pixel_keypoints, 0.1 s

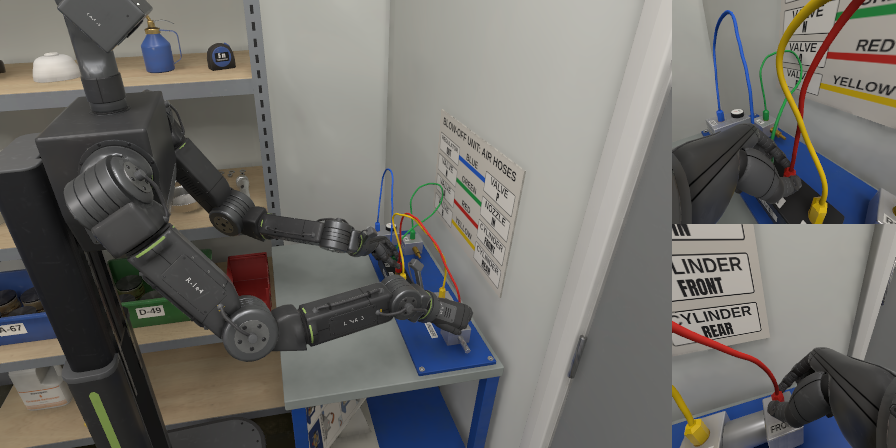R 269 200 1007, 32 29 90, 90 19 -38, 6, tips 14 27 105, 13 53 106, 5 38 52, -8 36 47, -18 35 43. L 159 101 1181, 69 71 15, -31 48 -82, 5, tips 16 -27 104, 14 -52 105, 6 -38 53, -9 -36 47, -18 -35 43. Base. Camera 767, -3 -87 -50

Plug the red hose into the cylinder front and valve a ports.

R616614492616623492625627495t499506498i500493498m500499510r500497509l501498507 L528501494559552497561546491t498495499i500504499m500501510r501502509l501503507 B500500500
